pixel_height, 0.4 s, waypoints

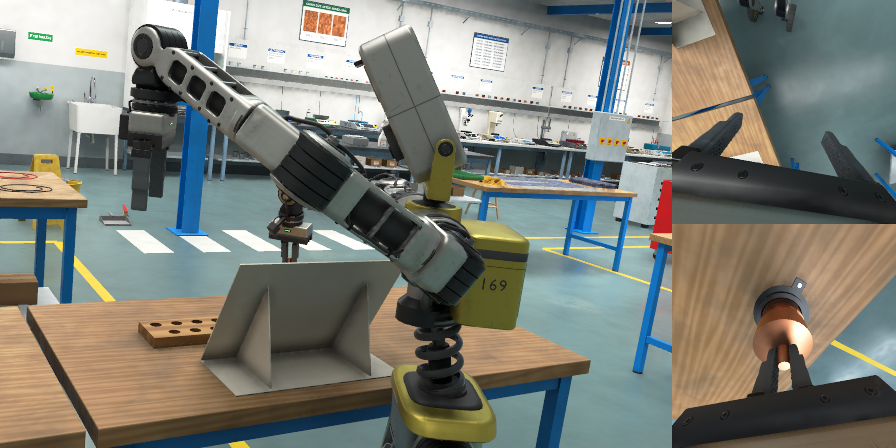R -69 500 2015, 6 98 20, -96 0 28, 16. L -251 189 1070, 0 100 0, 5 0 -100, 110. Base. Camera 637, 2 18 98, 99 -12 0

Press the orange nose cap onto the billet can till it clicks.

R287268120500500500484 L147194448 B500500500
